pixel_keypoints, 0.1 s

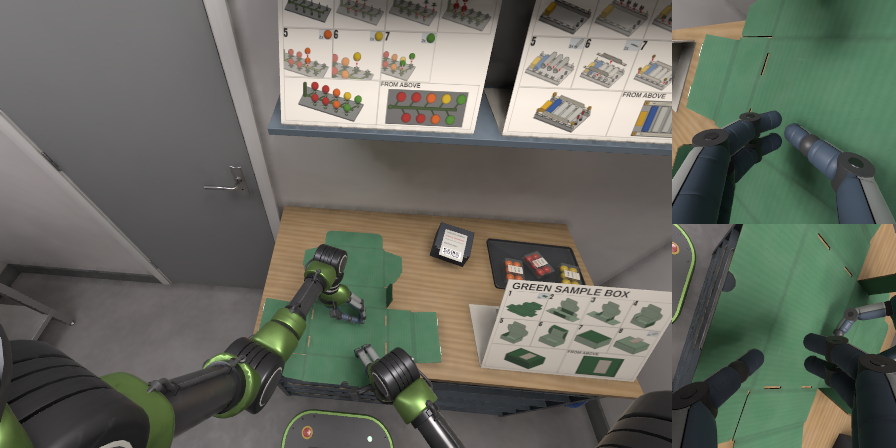R 80 375 818, -27 6 96, -35 -94 -4, 36, tips 0 -27 146, 12 26 147, -12 26 147. L 66 287 922, 61 70 38, -79 48 38, 2, tips 0 9 145, 12 -11 147, -12 -9 147. Base. Head 5 53. Camera 1832, 0 -60 -80

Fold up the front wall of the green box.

R533767465520746470514720472t500500500i500499500m500500500 L499604506521640503524638506t500497500i500505500m500505500 B500500500
